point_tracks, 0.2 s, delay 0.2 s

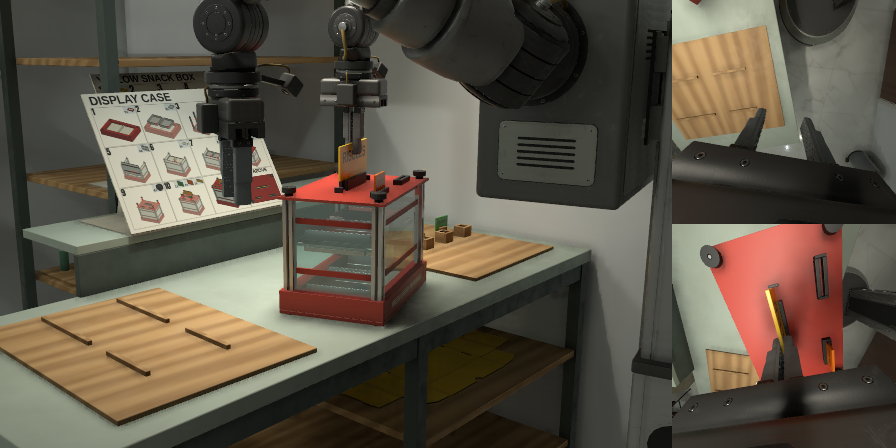R 31 -137 1401, 0 98 22, 93 8 -35, 3. L -128 -42 1004, 0 98 22, 38 21 -90, 49. Base. Camera 454, 0 -98 -22
0: (352.9, 78.2, 1.375)
1: (346.4, 146.0, 1.405)
2: (358.5, 146.6, 1.397)
10: (232.7, 95.9, 0.978)
11: (242.9, 195.1, 0.973)
12: (228.3, 186.0, 1.035)
base: (0.000, 0.000, 0.000)

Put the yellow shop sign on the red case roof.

0: (352.7, 79.9, 1.376)
1: (347.0, 147.7, 1.406)
2: (357.5, 148.2, 1.399)
10: (232.9, 95.8, 0.978)
11: (243.0, 195.0, 0.973)
12: (228.5, 185.9, 1.036)
